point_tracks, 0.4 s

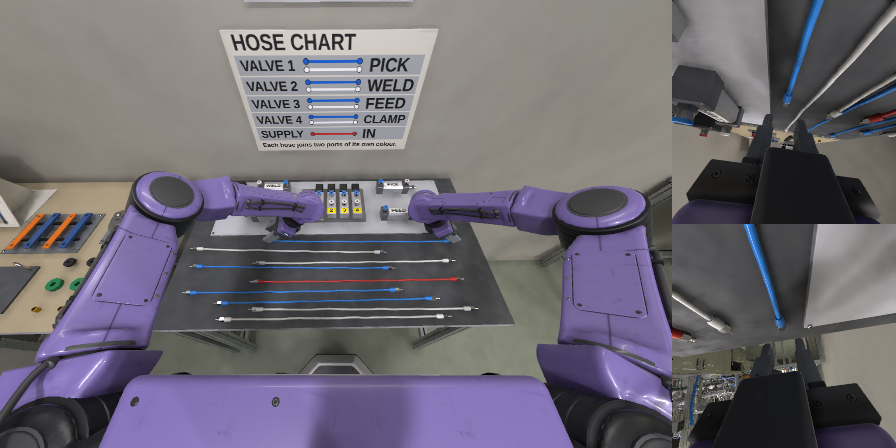R 395 34 755, 71 40 58, -2 -81 59, 32. L -224 34 755, -71 41 58, -1 81 -58, 32. Base. Head 0 54. Camera 687, 0 -58 -81
0: (436.4, 218.2, 0.686)
1: (454.7, 239.6, 0.740)
2: (449.7, 226.7, 0.771)
10: (289.5, 218.3, 0.686)
11: (267.1, 239.7, 0.740)
12: (269.9, 226.8, 0.770)
base: (0.000, 0.000, 0.000)
head: (0.001, 0.949)

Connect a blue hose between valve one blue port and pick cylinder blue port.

0: (433.9, 222.5, 0.706)
1: (451.8, 243.4, 0.760)
2: (447.5, 230.7, 0.790)
10: (290.2, 222.7, 0.704)
11: (268.6, 242.6, 0.761)
12: (270.6, 232.1, 0.785)
head: (-0.001, 0.948)
